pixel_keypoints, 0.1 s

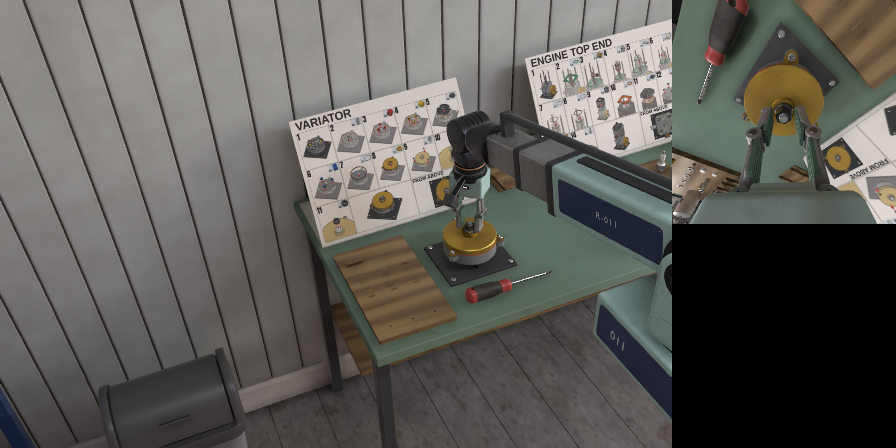R 288 -5 1627, 11 78 62, -86 -24 45, 28. Base. Camera 1120, -11 -78 -62

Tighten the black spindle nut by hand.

R632427500642492507620498493 B500500500
